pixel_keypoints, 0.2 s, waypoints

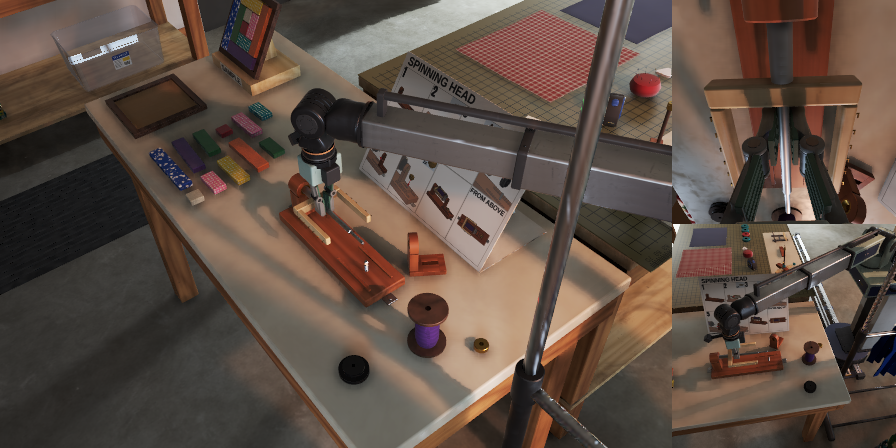R -24 -38 1347, 6 72 69, 82 -44 38, 8. Camera 1011, -7 -72 -70

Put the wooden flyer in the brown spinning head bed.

R480399504481470505488464503
